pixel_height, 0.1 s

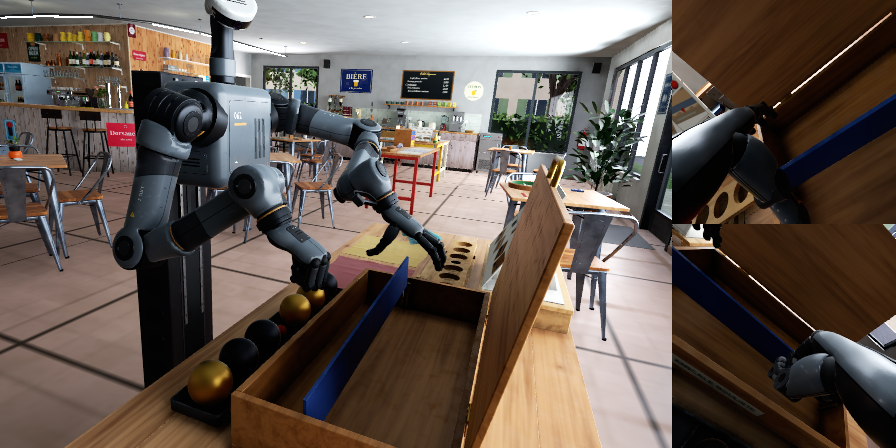R -35 330 721, 0 100 0, 92 0 -39, 0, tips 38 64 102, 25 43 66, 6 40 65, -13 37 60. L 177 340 940, 0 100 1, -92 -1 38, 96, tips 17 36 106, 32 -130 106, 6 -131 107, -20 -130 104. Base. Camera 495, 1 26 97, 100 -6 0

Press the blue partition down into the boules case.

R312292155500500500500t499502499i500499499m500500500r500500500 L402273131499501500500t500500500i500500500m500500499r500500500 B500500500
